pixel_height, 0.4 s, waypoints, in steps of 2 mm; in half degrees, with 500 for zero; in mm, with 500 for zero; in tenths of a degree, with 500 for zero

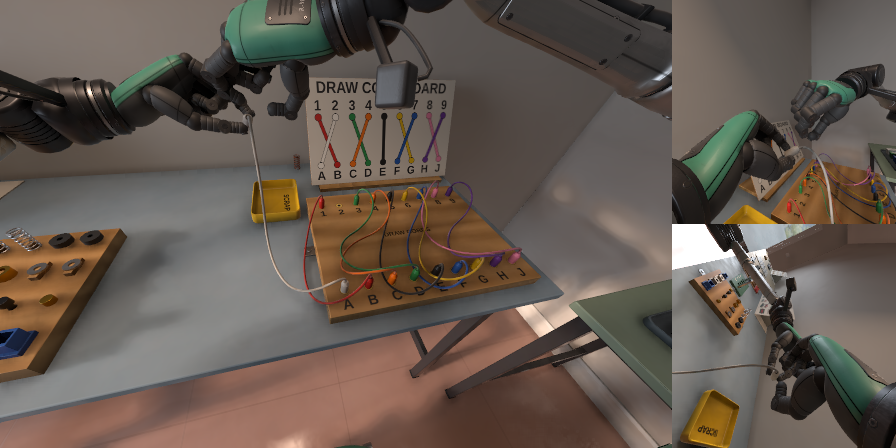R -99 96 314, -38 79 48, -93 -33 -19, 14, tips 17 26 107, 17 67 108, 6 44 74, -10 40 66, -22 39 59. L -126 115 330, 88 47 7, -30 67 -68, 2, tips 15 -34 124, 16 -57 125, 7 -45 63, -10 -43 56, -22 -42 51. Base. Camera 1165, 4 69 73, 100 -6 0

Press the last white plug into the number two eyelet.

R255109533500500500501t500500500i500500500m500500500r500500500l500500500 L240117526500500500498t501490497i502510496m500501501r500500500l500500500 B500500500
